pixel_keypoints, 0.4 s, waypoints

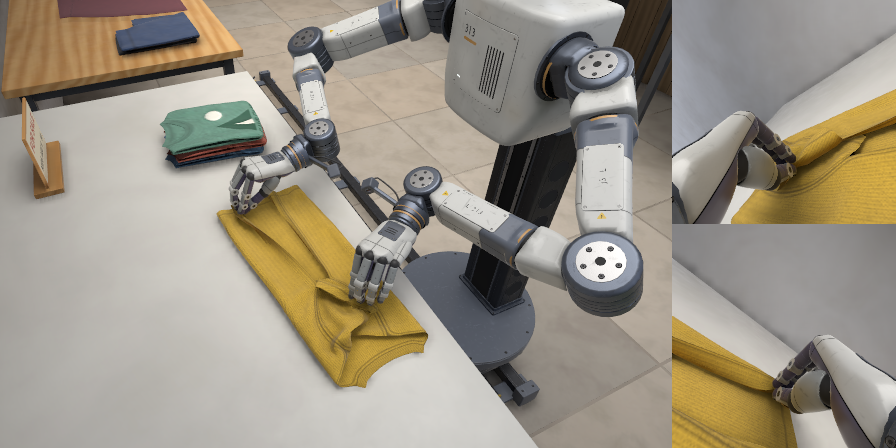R -195 -34 1007, -53 80 29, -67 -18 -72, 0, tips 13 38 125, 20 50 125, 4 51 125, -12 47 122, -28 49 109. L 38 118 831, -33 92 20, 47 -2 88, 0, tips 14 -38 125, 21 -50 126, 5 -49 126, -12 -47 122, -28 -49 109. Base. Camera 685, 0 -74 -67

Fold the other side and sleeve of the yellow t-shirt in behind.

R434402500t505526489i499487495m500494497r500500500l500500500 L548500507527593510521597505t503475490i498513495m500507497r500500500l500499500
